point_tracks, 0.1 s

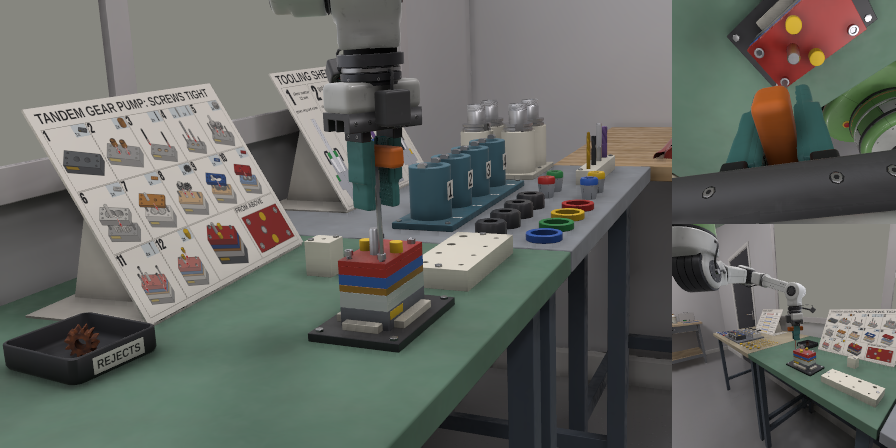R 43 -30 929, 5 98 21, 83 -16 54, 21. Base. Camera 1169, -6 -98 -21
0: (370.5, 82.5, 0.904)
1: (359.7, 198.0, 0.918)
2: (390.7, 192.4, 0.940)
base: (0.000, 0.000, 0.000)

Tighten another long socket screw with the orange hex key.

0: (371.5, 83.2, 0.904)
1: (368.0, 196.6, 0.928)
2: (386.0, 194.9, 0.932)
